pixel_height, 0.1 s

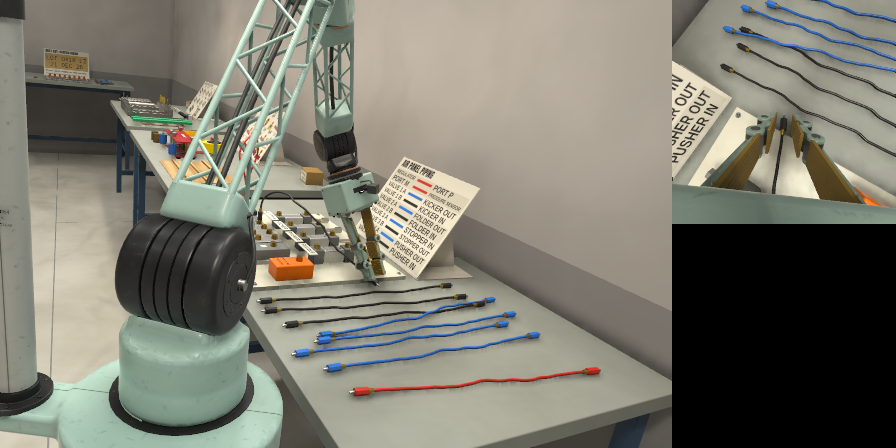R 158 489 1272, 41 90 -16, -66 17 -73, 30. Base. Camera 534, 4 29 96, 99 -13 0

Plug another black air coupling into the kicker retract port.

R372270040 B500500500
